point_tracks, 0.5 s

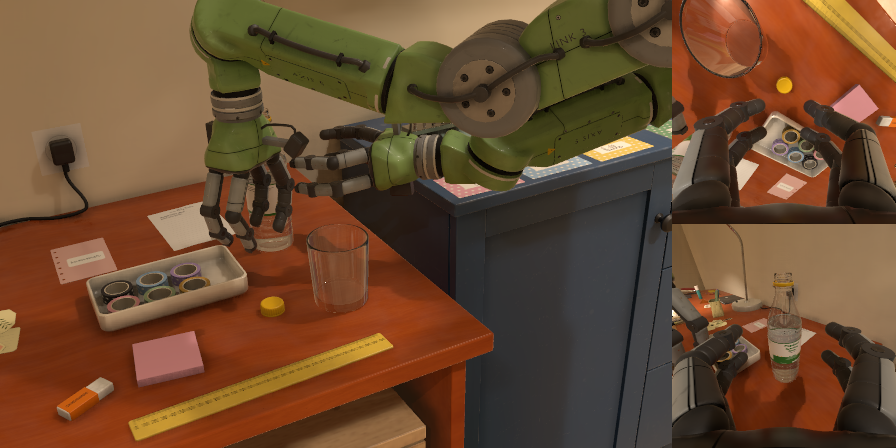R -27 -90 1086, -93 -1 37, 33 -44 83, 92, tips 18 -54 147, 18 54 146, -18 54 146, -18 -54 146. L -104 6 966, 6 90 44, -53 41 -75, 42, tips 18 29 146, 18 -29 147, -18 -29 147, -18 29 147. Camera 546, -6 -89 -44
0: (397.7, 157.1, 1.042)
1: (301.2, 174.7, 1.039)
2: (329.6, 145.2, 1.133)
3: (0.018, -0.054, 0.147)
4: (0.018, 0.054, 0.146)
5: (-0.018, 0.054, 0.146)
6: (-0.018, -0.054, 0.146)
10: (240.7, 137.3, 0.913)
11: (236.5, 238.1, 0.943)
12: (266.4, 217.8, 0.989)
13: (0.018, 0.029, 0.146)
14: (0.018, -0.029, 0.147)
15: (-0.018, -0.029, 0.147)
16: (-0.018, 0.029, 0.147)

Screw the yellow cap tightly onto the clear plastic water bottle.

0: (367.1, 158.0, 1.059)
1: (272.0, 175.5, 1.056)
2: (302.5, 146.3, 1.150)
4: (0.018, 0.055, 0.147)
5: (-0.018, 0.055, 0.147)
6: (-0.018, -0.055, 0.147)
10: (246.3, 180.8, 0.938)
11: (241.1, 277.5, 0.968)
12: (271.0, 255.8, 1.014)
